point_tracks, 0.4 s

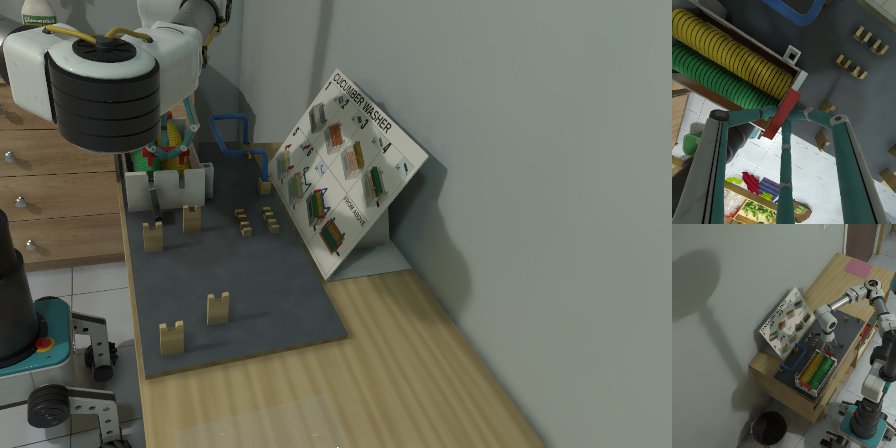R -326 -139 974, -20 76 62, 37 64 -67, 11, tips 0 -18 199, 5 8 197, -5 8 197. Base. Camera 635, 16 -81 -57
0: (165.0, 93.6, 0.900)
1: (164.6, 146.5, 0.985)
2: (166.9, 155.3, 0.964)
3: (0.000, -0.018, 0.199)
4: (0.005, 0.008, 0.197)
5: (-0.005, 0.008, 0.197)
base: (0.000, 0.000, 0.000)

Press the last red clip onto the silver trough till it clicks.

0: (164.5, 110.8, 0.919)
1: (164.7, 163.1, 0.999)
2: (166.1, 168.8, 0.986)
3: (0.000, -0.001, 0.194)
4: (-0.005, -0.004, 0.191)
5: (0.005, -0.004, 0.191)
